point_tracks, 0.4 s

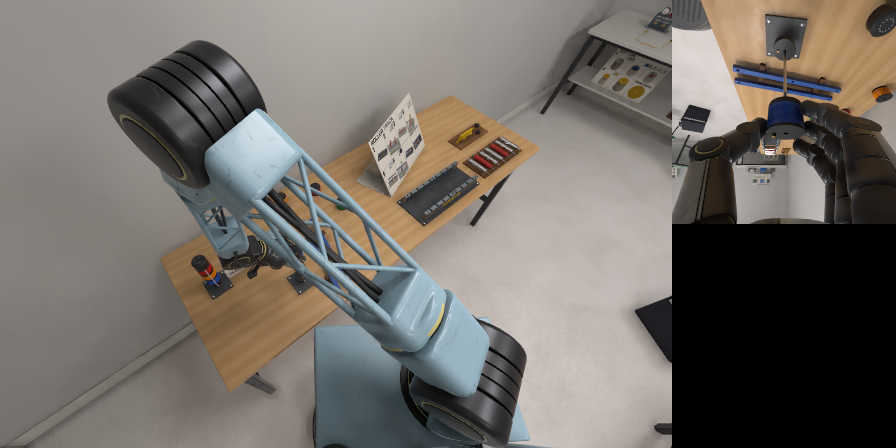R -136 92 985, 42 12 90, -66 -64 39, 43, tips 0 -32 176, 30 29 178, 0 34 178, -30 25 177. Base. Camera 1894, 0 -56 -83
0: (271.5, 249.8, 0.876)
1: (299.7, 257.7, 0.972)
2: (288.0, 244.6, 0.997)
3: (0.000, -0.032, 0.176)
4: (0.030, 0.029, 0.178)
5: (0.000, 0.034, 0.178)
6: (-0.030, 0.025, 0.177)
base: (0.000, 0.000, 0.000)

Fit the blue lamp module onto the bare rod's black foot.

0: (274.4, 252.6, 0.897)
1: (300.1, 258.6, 0.996)
2: (291.3, 248.8, 1.015)
3: (0.000, -0.025, 0.174)
4: (0.030, 0.027, 0.177)
5: (0.000, 0.023, 0.175)
6: (-0.030, 0.026, 0.177)
